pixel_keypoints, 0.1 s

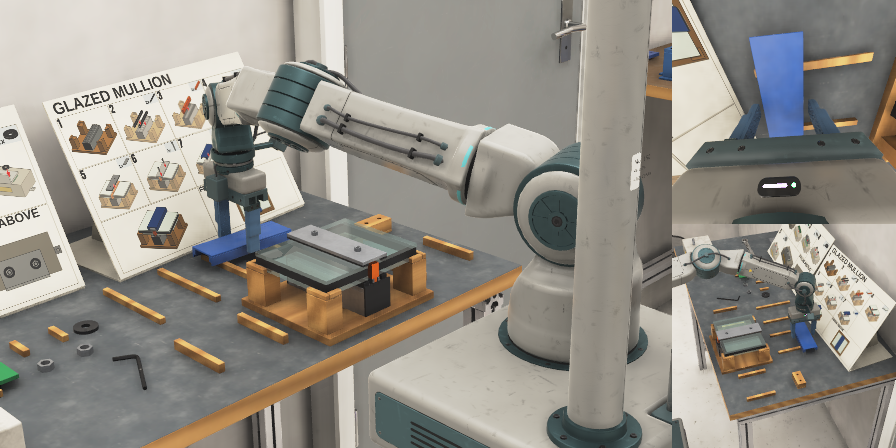R -158 22 1814, 3 93 37, 65 26 -71, 68. Base. Camera 1558, -3 -93 -36

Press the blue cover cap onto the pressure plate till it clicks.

R398414500394513492412525508 B500500500
